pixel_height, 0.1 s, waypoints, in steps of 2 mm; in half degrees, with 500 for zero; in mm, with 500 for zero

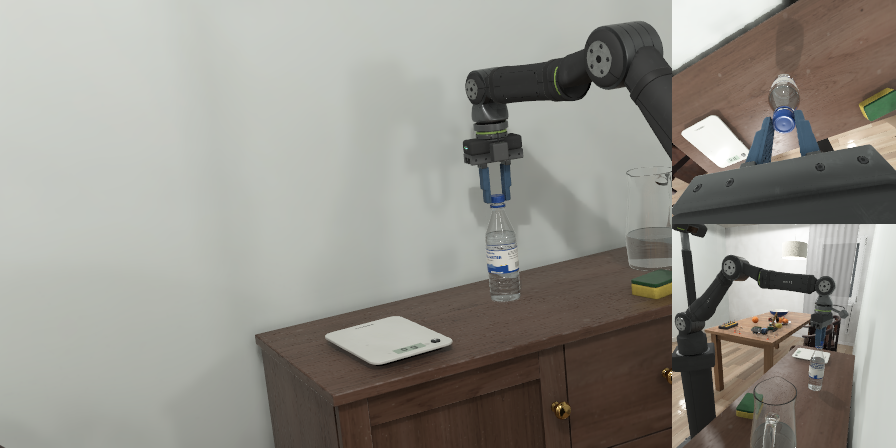R 284 401 2029, 0 100 0, 97 0 22, 30. Camera 1421, -2 20 98, 99 12 0

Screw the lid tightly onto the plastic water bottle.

R496199506500556500470
